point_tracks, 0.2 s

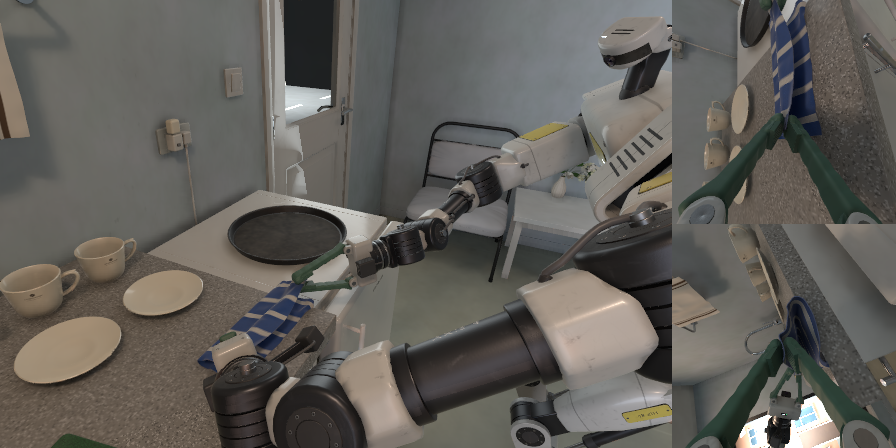R -73 117 781, -91 28 -31, 17 93 34, 1. L -157 202 601, -33 10 94, 34 94 2, 1. Camera 1412, 4 -89 -45
0: (352.1, 262.6, 0.818)
1: (297.5, 276.4, 0.777)
2: (299.6, 285.7, 0.784)
10: (241.4, 374.8, 0.488)
11: (235.8, 360.4, 0.601)
12: (231.1, 347.5, 0.600)

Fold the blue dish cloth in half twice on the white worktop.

0: (354.6, 266.2, 0.819)
1: (300.4, 280.8, 0.778)
2: (302.2, 289.3, 0.786)
10: (245.4, 381.3, 0.490)
11: (238.8, 367.1, 0.603)
12: (235.0, 354.7, 0.603)
